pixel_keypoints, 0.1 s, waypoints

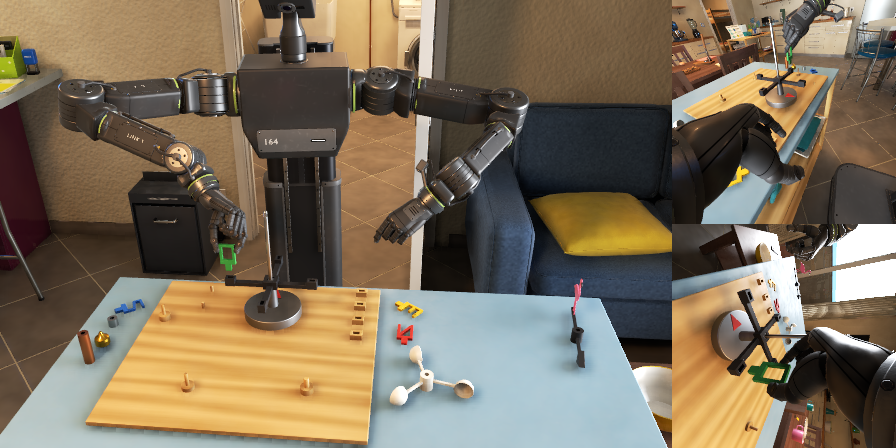R -219 48 1268, -5 99 -14, 99 3 -10, 16, tips 13 19 104, 13 59 105, 6 37 55, -8 33 50, -18 33 46. L 113 24 1402, -37 56 74, 72 -33 61, 30, tips 13 -10 104, 13 -69 105, 6 -36 62, -9 -34 55, -18 -33 50. Base. Camera 797, -2 -88 -47

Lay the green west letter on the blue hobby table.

R395437495386524494396525495t501509498i501491498m500501499r499501499l500501498 L574468500556510499543519502t500501500i500500500m500500500r500500500l500500499 B500500500
